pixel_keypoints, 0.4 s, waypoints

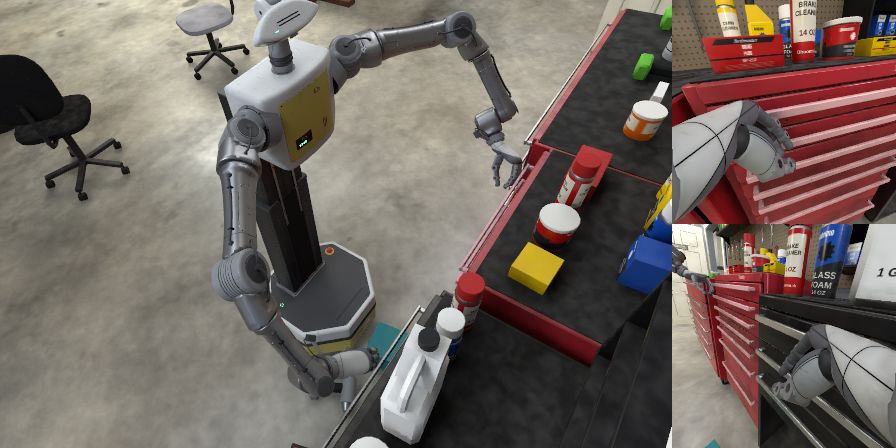R 93 373 1273, 36 9 93, 92 -16 -35, 5, tips 16 35 134, 17 66 135, 7 47 80, -10 43 71. L 595 -144 1546, -11 94 31, -78 -28 57, 11, tips 16 -35 135, 25 -65 135, 6 -61 134, -11 -66 131. Camera 1250, -8 -63 -77

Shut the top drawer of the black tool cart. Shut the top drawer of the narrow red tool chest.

R515697504523685505534685502t499497500i500503500m500500500r500500500 L673389498658436502671441496t500503500i500497501m499472503r500497500
